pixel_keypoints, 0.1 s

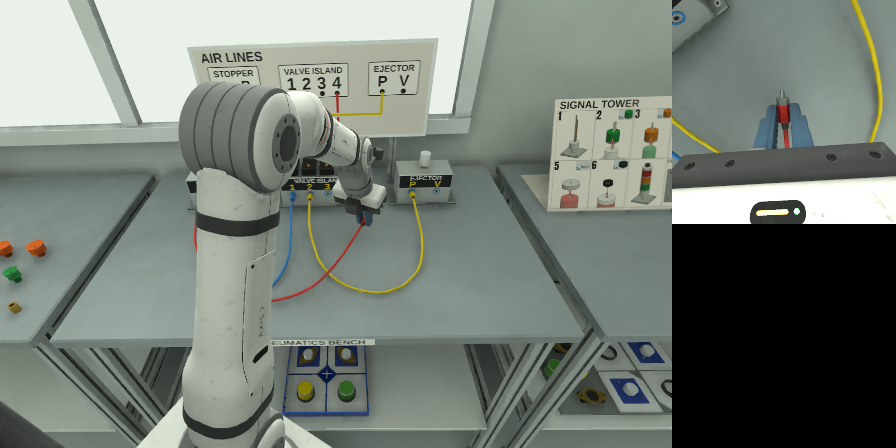R 70 -11 886, 18 56 81, 87 29 -40, 13. Base. Camera 648, -4 -77 -64

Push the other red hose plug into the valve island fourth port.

R514435526515479522523481530 B500500500
